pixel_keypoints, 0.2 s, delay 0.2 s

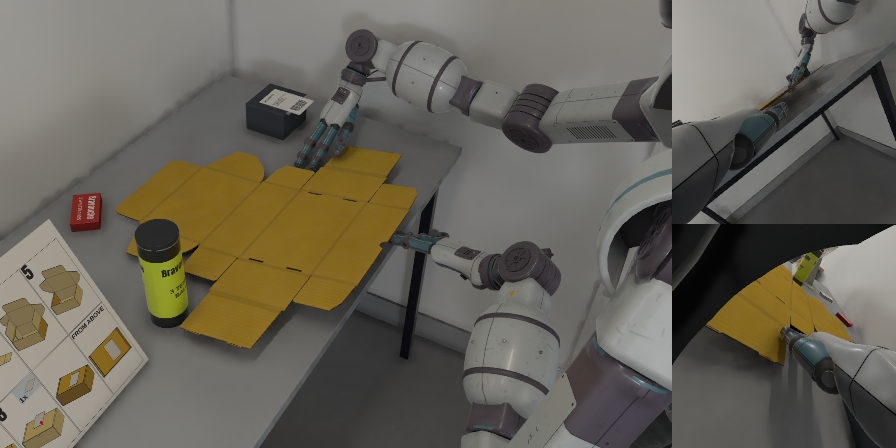R 6 -182 1779, -4 76 65, -64 48 -60, 34, tips 72 128 92, 37 175 123, 6 189 126. L 197 122 1439, -30 57 76, 71 67 -23, 34, tips 73 -128 92, 37 -175 123, 6 -190 126. Base. Camera 1810, 4 -76 -65

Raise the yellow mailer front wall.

R503326500509381501494397499t500501500i500503496m500499501 L620532496603594497586569496t500500500i500499498m500500499 B500500500
